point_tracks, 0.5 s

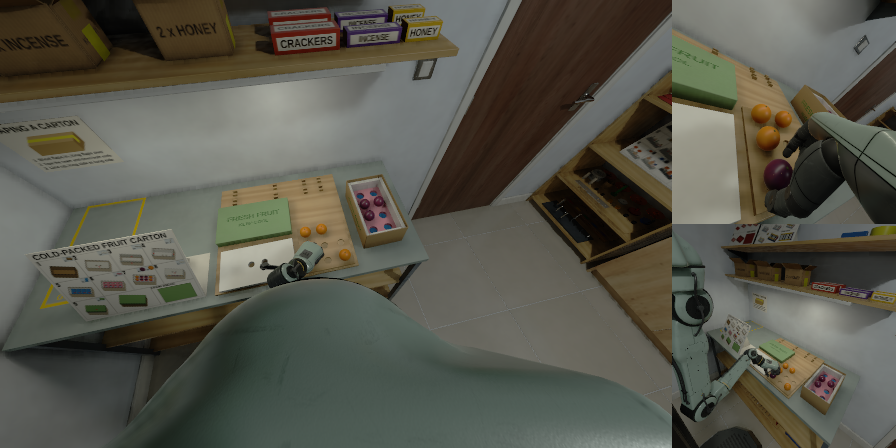R -103 145 900, 6 42 90, 43 -83 36, 38, tips 19 17 149, 19 95 150, 8 53 89, -13 48 80. Base. Head -12 57. Camera 890, 0 -54 -84
0: (303.9, 249.6, 0.792)
1: (306.0, 265.6, 0.890)
2: (312.8, 252.8, 0.911)
3: (0.019, 0.017, 0.149)
4: (0.019, 0.095, 0.150)
5: (0.008, 0.053, 0.089)
6: (-0.013, 0.048, 0.080)
base: (0.000, 0.000, 0.000)
head: (-0.203, 1.000)

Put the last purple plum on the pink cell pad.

0: (303.6, 250.2, 0.791)
1: (305.7, 266.1, 0.889)
2: (312.5, 253.3, 0.910)
6: (-0.013, 0.049, 0.079)
head: (-0.205, 0.999)
